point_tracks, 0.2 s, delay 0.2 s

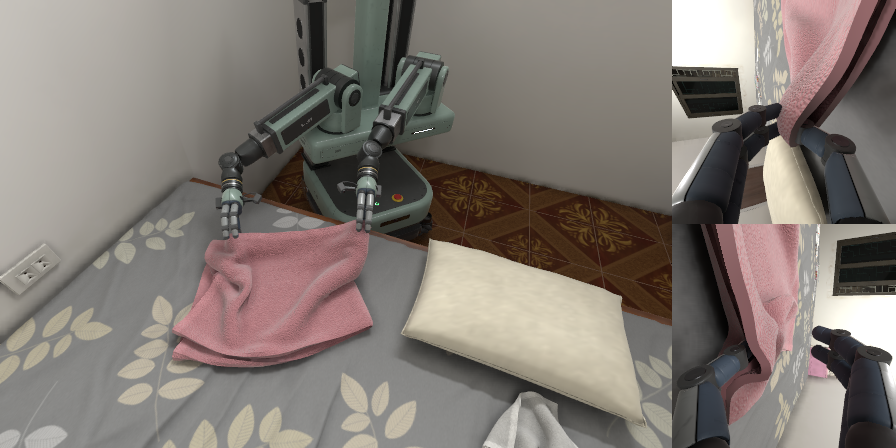R -277 41 908, 16 89 -42, 7 -43 -90, 60, tips 0 -39 146, 12 38 147, -12 38 147. L 73 10 891, -11 90 -43, 2 44 90, 0, tips 0 8 146, 12 -9 147, -12 -6 147. Camera 775, 1 -69 -73
0: (231.6, 199.9, 0.958)
1: (236.0, 243.7, 0.944)
2: (229.8, 232.2, 0.872)
3: (0.000, -0.039, 0.146)
4: (0.012, 0.038, 0.147)
5: (-0.012, 0.038, 0.147)
10: (365.4, 188.3, 0.943)
11: (362.1, 228.2, 0.900)
12: (362.5, 225.0, 0.882)
13: (0.000, 0.008, 0.146)
14: (0.012, -0.009, 0.147)
15: (-0.012, -0.006, 0.147)

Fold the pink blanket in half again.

0: (229.7, 198.8, 0.966)
1: (236.5, 242.1, 0.971)
2: (231.1, 234.5, 0.894)
3: (0.000, -0.040, 0.146)
4: (0.012, 0.039, 0.147)
5: (-0.012, 0.039, 0.147)
13: (0.000, -0.022, 0.127)
14: (0.012, 0.014, 0.135)
15: (-0.012, 0.017, 0.134)
